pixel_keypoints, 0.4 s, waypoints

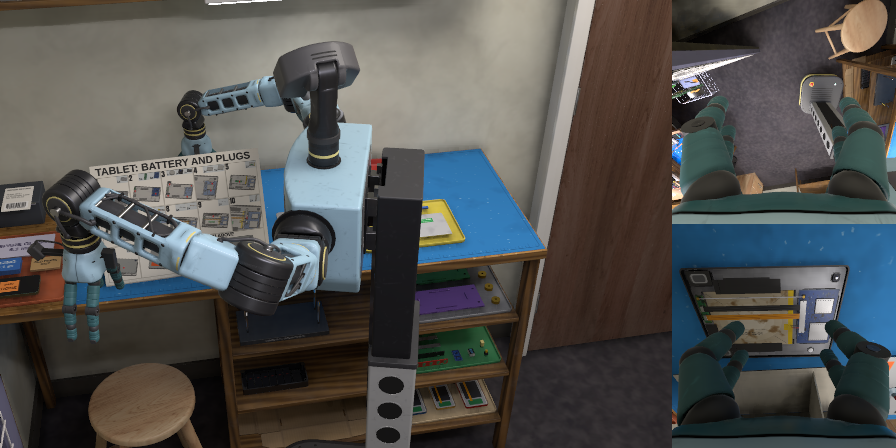R -383 -134 2368, 0 81 58, 98 -11 14, 83, tips 19 -49 131, 19 51 131, -19 51 132, -19 -51 131. L -400 139 1405, 0 81 59, 10 -58 81, 112, tips 19 66 131, 19 -66 131, -19 -66 131, -19 66 131. Base. Camera 2227, 1 -81 -59

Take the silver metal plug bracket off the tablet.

R368386509361442510382439508t500522480i500478481m500479482r500523481 L249538500274585500248663500 B500500500
